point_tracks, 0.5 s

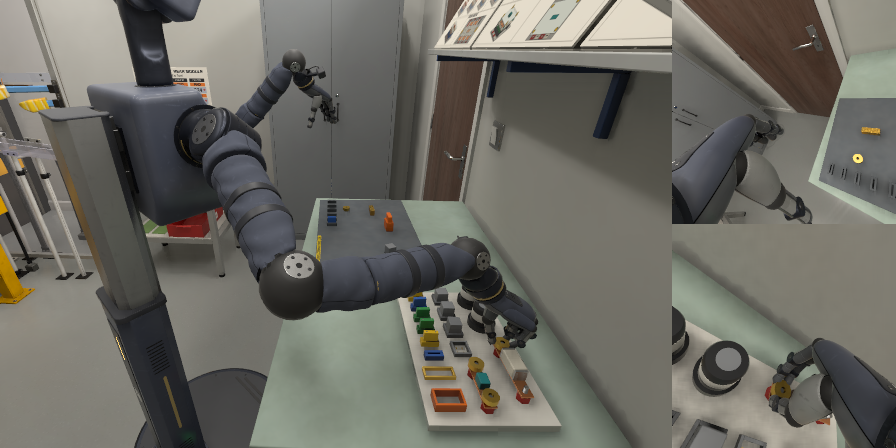R 333 231 690, 0 89 45, 100 4 -8, 17, tips 16 29 124, 24 58 125, 6 64 125, -10 43 56, -22 42 51. L -49 -359 1220, 0 89 45, -69 33 -65, 96, tips 15 12 123, 21 -106 124, 4 -106 125, -13 -107 122, -28 -104 102. Base. Camera 572, 0 -89 -45
0: (515.6, 290.5, 0.635)
1: (491.8, 337.9, 0.692)
2: (510.9, 339.3, 0.689)
3: (0.016, 0.029, 0.124)
4: (0.024, 0.058, 0.125)
5: (0.006, 0.064, 0.125)
6: (-0.010, 0.043, 0.056)
7: (-0.022, 0.042, 0.051)
10: (320.8, 85.0, 1.166)
11: (309.2, 123.7, 1.183)
12: (332.6, 119.3, 1.258)
13: (0.015, 0.012, 0.123)
14: (0.021, -0.106, 0.124)
15: (0.004, -0.106, 0.125)
16: (-0.013, -0.107, 0.122)
17: (-0.028, -0.104, 0.102)
base: (0.000, 0.000, 0.000)

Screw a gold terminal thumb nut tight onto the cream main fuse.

0: (517.0, 291.9, 0.631)
1: (496.9, 339.4, 0.688)
2: (508.0, 341.6, 0.683)
3: (0.019, 0.063, 0.111)
4: (0.020, 0.040, 0.118)
5: (0.005, 0.045, 0.116)
7: (-0.021, 0.042, 0.051)
10: (320.9, 84.9, 1.164)
11: (309.3, 123.7, 1.181)
12: (332.8, 119.2, 1.257)
base: (0.000, 0.000, 0.001)
